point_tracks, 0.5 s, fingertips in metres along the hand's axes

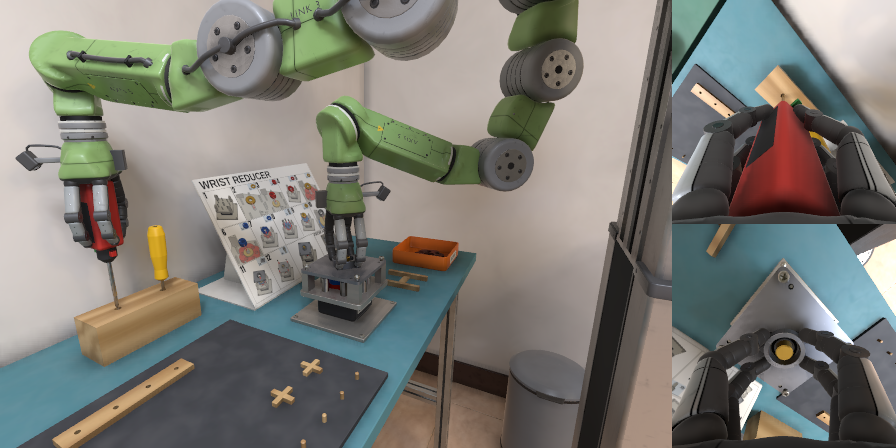R 17 65 696, 2 97 25, 26 24 -94, 31, tips 20 -23 146, 18 25 147, -18 25 146, -18 -24 146. L -377 17 581, 1 96 27, -25 -26 93, 20, tips 19 17 146, 18 -19 146, -18 -17 146, -18 16 146. Base. Camera 350, -2 -97 -25
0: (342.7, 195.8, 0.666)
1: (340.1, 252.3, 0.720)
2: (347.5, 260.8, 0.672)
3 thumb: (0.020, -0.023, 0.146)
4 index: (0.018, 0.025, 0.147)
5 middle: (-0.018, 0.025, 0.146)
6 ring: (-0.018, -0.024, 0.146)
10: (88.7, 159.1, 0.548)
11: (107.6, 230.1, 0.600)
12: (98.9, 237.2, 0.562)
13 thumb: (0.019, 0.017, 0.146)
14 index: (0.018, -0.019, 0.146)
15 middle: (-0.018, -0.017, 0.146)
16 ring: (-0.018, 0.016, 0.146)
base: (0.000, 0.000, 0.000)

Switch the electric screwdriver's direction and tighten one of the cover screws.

0: (339.0, 175.0, 0.656)
1: (334.8, 232.7, 0.718)
2: (344.5, 242.8, 0.653)
3 thumb: (0.019, -0.034, 0.146)
4 index: (0.018, 0.033, 0.147)
5 middle: (-0.018, 0.035, 0.146)
6 ring: (-0.018, -0.035, 0.146)
10: (106.4, 138.1, 0.550)
11: (118.0, 212.1, 0.592)
12: (121.8, 214.9, 0.574)
13 thumb: (0.018, -0.015, 0.128)
14 index: (0.019, 0.025, 0.118)
15 middle: (-0.017, 0.027, 0.117)
16 ring: (-0.017, -0.026, 0.117)
